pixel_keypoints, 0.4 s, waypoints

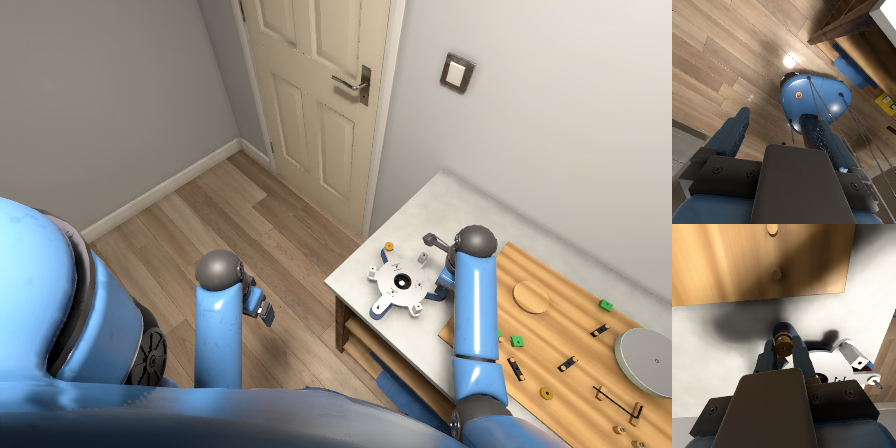R 279 163 826, 0 56 83, -61 66 -44, 25. L -201 204 737, 0 56 83, 95 26 -17, 94. Base. Camera 836, 0 -56 -83

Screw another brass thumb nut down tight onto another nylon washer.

R622562500618591490595594510 L399601500 B500500500
